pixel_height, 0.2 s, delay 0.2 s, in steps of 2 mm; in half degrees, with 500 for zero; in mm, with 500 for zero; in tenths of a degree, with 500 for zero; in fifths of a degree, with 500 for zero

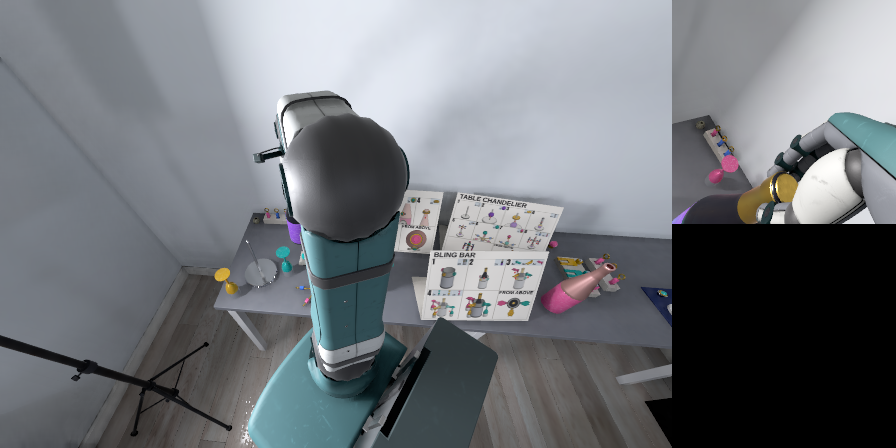R -132 457 586, 0 100 0, -27 0 96, 22, tips 15 28 124, 24 63 126, 5 65 126. Base. Head -52 49. Camera 993, 0 75 66, 100 0 0

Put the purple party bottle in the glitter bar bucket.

R313176275500515499485t503530489i497485495m501484493 B500500500
